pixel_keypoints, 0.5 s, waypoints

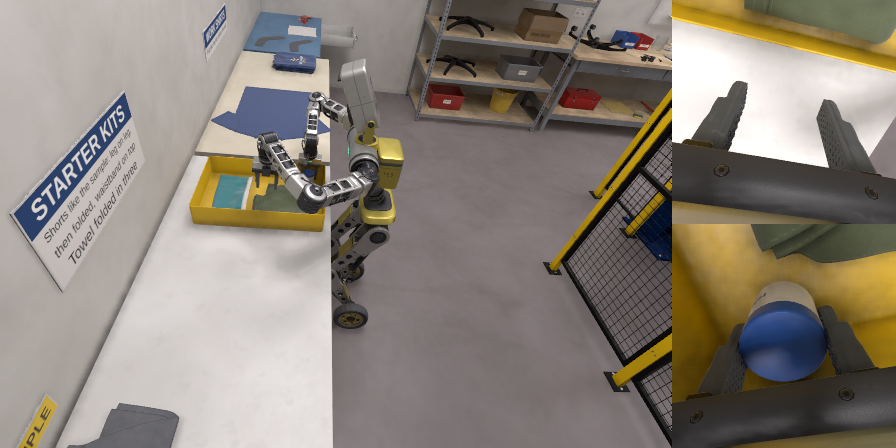R -141 -249 1912, -11 71 69, -99 -8 -8, 57. L -281 -157 1505, -15 72 68, 99 11 11, 60. Base. Camera 2010, 11 -72 -68

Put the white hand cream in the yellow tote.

R473400504477430503466429504 L431404500 B500500500
